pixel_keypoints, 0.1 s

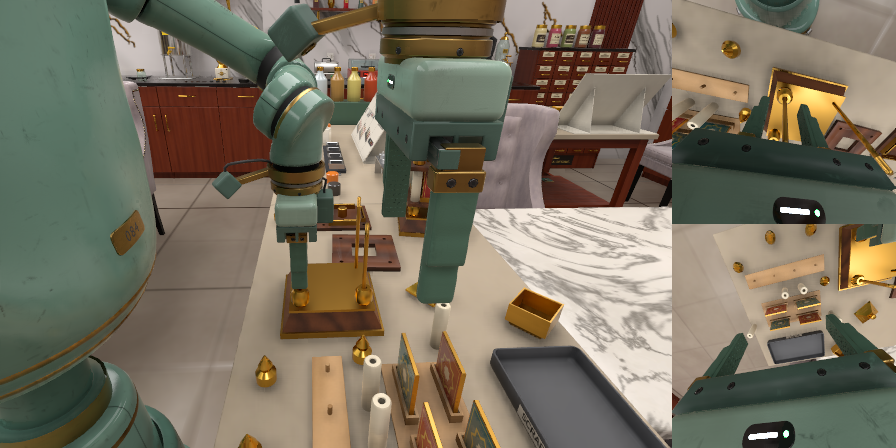R 56 8 275, -2 90 44, -7 -44 89, 110. L -50 62 514, -1 89 45, -7 -45 89, 40. Base. Camera 386, 2 -90 -44

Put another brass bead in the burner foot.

R595252500 L460439498464545498463580497
